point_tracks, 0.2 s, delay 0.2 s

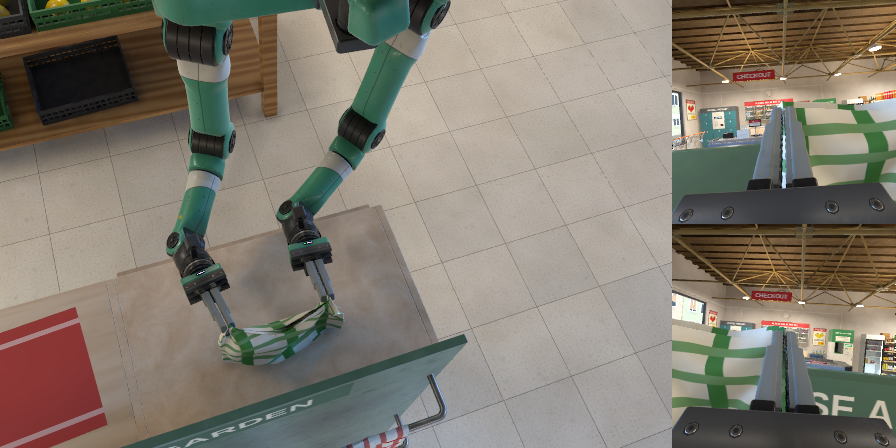R -196 178 1167, 46 54 -70, -88 39 -27, 3. L -18 129 1208, 28 60 -75, -96 21 -19, 3. Base. Camera 2488, 8 -45 -89
0: (203.7, 281.9, 1.252)
1: (231.0, 320.0, 1.171)
2: (219.1, 325.5, 1.164)
10: (308.7, 252.1, 1.298)
11: (319.3, 294.5, 1.206)
12: (331.1, 291.6, 1.210)
base: (0.000, 0.000, 0.000)

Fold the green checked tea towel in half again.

0: (192.3, 245.4, 1.324)
1: (219.7, 281.1, 1.249)
2: (207.9, 286.6, 1.242)
10: (299.9, 216.4, 1.370)
11: (304.4, 258.2, 1.284)
12: (314.4, 256.9, 1.287)
